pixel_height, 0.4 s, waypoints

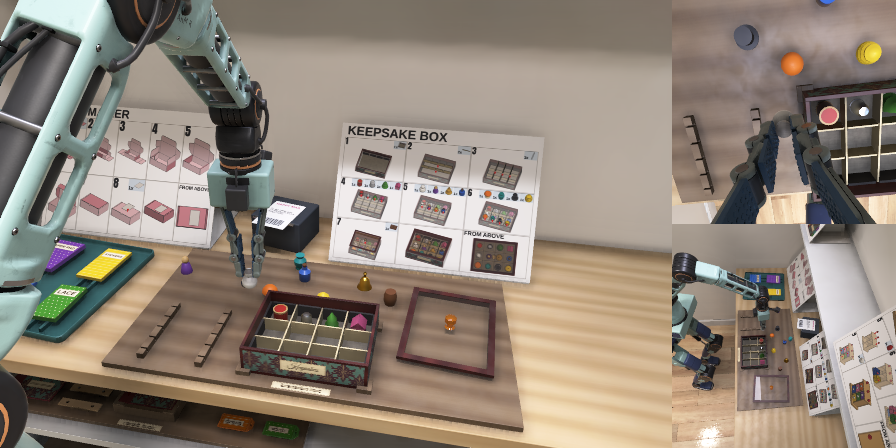R -143 500 762, 0 100 0, 100 0 -3, 16. Base. Camera 626, 1 48 88, 100 -2 0

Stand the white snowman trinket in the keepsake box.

R259276126499449500495 B500500500
